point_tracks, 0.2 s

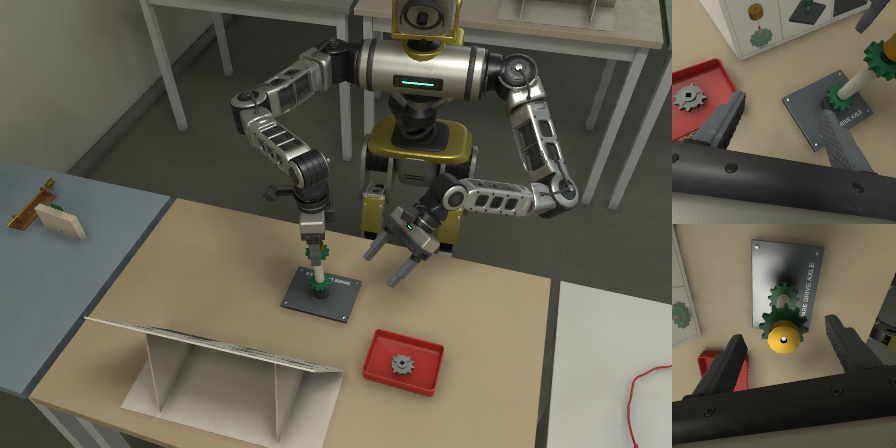R -41 43 1194, 4 69 72, 0 -72 69, 80. L 94 92 1181, -63 75 20, -52 -60 61, 75. Base. Camera 1070, -5 -69 -72
0: (311.3, 202.5, 1.107)
1: (314.8, 261.5, 1.160)
2: (316.2, 225.9, 1.228)
10: (418.1, 223.8, 1.156)
11: (367.5, 252.6, 1.210)
12: (393.4, 282.1, 1.152)
base: (0.000, 0.000, 0.000)

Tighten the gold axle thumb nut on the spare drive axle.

0: (310.0, 193.9, 1.093)
1: (313.6, 254.3, 1.145)
2: (314.6, 219.1, 1.214)
10: (418.0, 223.7, 1.157)
11: (367.4, 252.4, 1.210)
12: (393.3, 282.0, 1.152)
